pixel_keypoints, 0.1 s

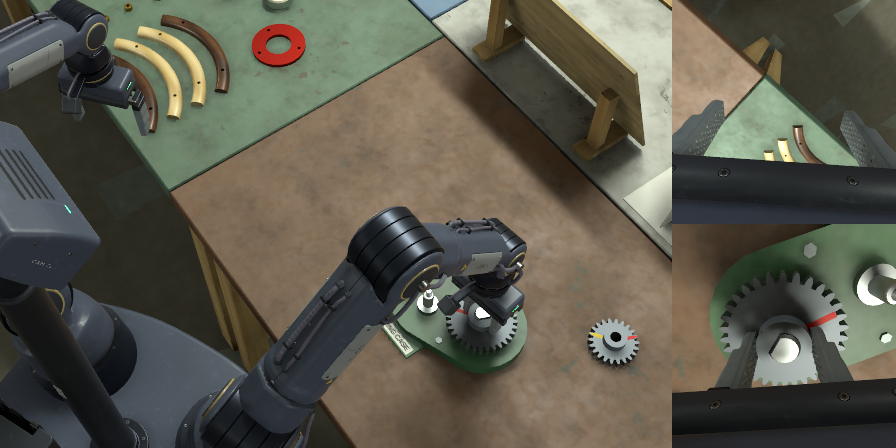R 242 151 1666, 3 52 85, -68 -61 40, 47. L -371 -172 1666, 4 52 85, -96 -23 18, 108. Camera 1569, -4 -52 -85

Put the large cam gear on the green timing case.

R651583500663660497624610502 L259273500241331500312355500
